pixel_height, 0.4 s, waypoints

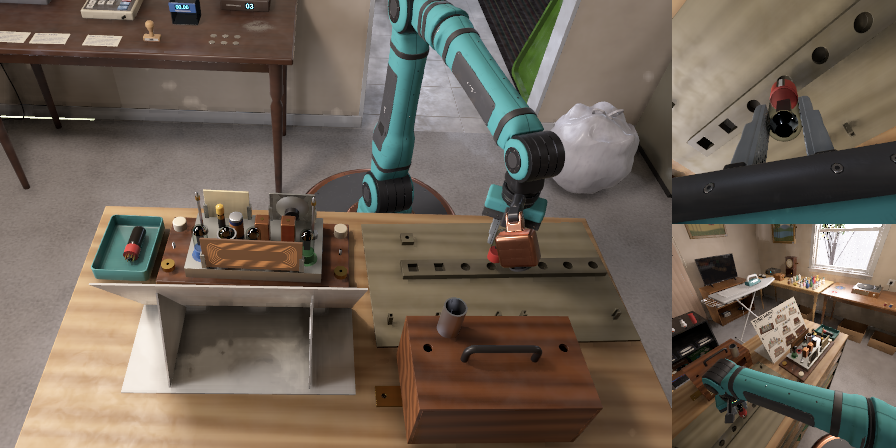R 391 848 785, 0 100 0, 93 0 -37, 29. Camera 954, 4 72 69, 100 -5 0

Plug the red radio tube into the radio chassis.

R505229137500500500495
